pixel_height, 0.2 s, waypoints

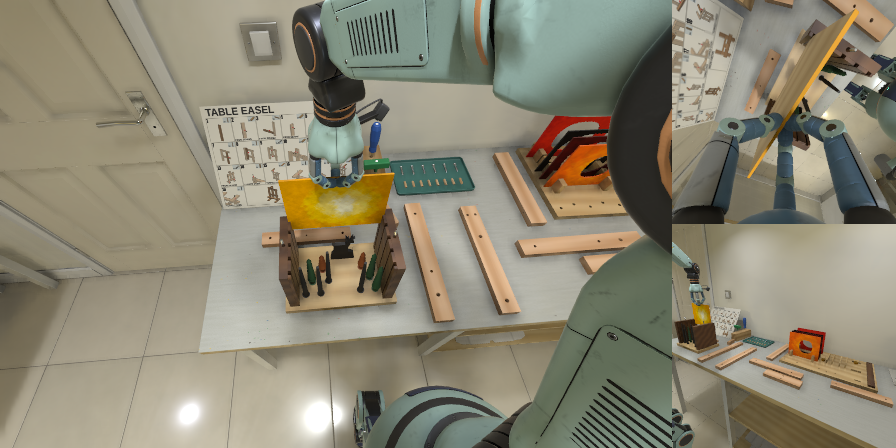R 0 412 368, 1 100 5, 6 5 -100, 0, tips 0 -10 144, 6 5 142, -5 5 143. Base. Camera 742, 0 84 55, 100 0 0

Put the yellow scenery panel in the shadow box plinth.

R335180325500501499499t500513493i487491491m513491491 B500500500
